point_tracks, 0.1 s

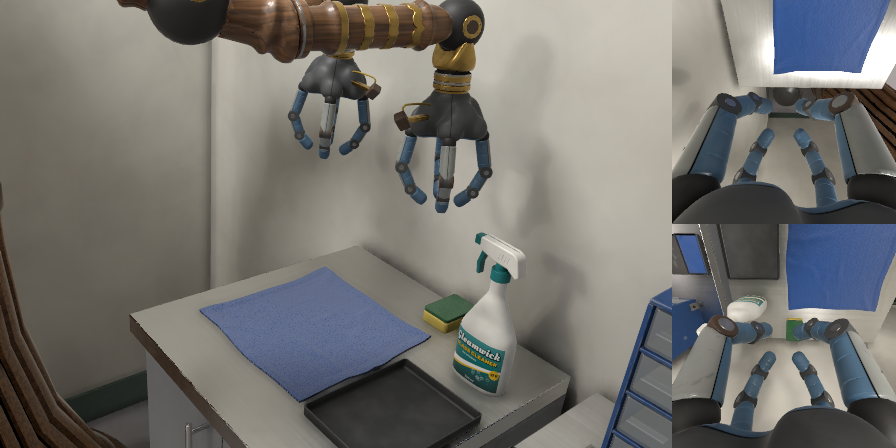R 179 -48 1151, -4 93 37, 9 -37 92, 48, tips 0 -36 178, 32 0 178, 0 32 178, -32 0 178. L -19 -162 1356, -13 87 47, -9 46 -88, 51, tips 0 36 179, 36 0 179, 0 -35 179, -35 0 179. Camera 735, 8 -90 -42
0: (446.5, 125.8, 1.106)
1: (440.7, 201.6, 1.120)
2: (438.6, 188.3, 1.183)
3: (0.000, -0.036, 0.178)
4: (0.032, 0.000, 0.178)
5: (0.000, 0.032, 0.178)
6: (-0.032, 0.000, 0.178)
10: (333.2, 84.6, 1.300)
11: (323.6, 149.0, 1.325)
12: (327.3, 136.3, 1.388)
13: (0.000, 0.036, 0.179)
14: (0.036, 0.000, 0.179)
15: (0.000, -0.035, 0.179)
16: (-0.035, 0.000, 0.179)

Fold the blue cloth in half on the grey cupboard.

0: (446.5, 126.5, 1.106)
1: (440.7, 202.6, 1.118)
2: (438.4, 188.6, 1.184)
4: (0.035, 0.000, 0.179)
5: (0.000, 0.036, 0.179)
6: (-0.036, 0.000, 0.179)
10: (333.0, 84.6, 1.300)
11: (323.4, 149.0, 1.325)
12: (327.1, 136.3, 1.388)
15: (0.000, -0.036, 0.179)
16: (-0.036, 0.000, 0.179)
